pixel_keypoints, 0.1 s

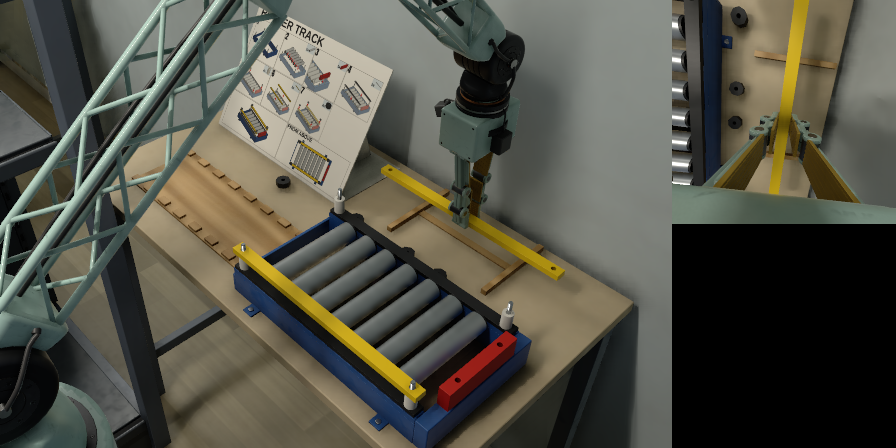R 250 -24 1421, 1 75 66, 73 -46 50, 21. Camera 990, 0 -76 -65

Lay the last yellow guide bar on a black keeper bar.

R625402466612486469623476466
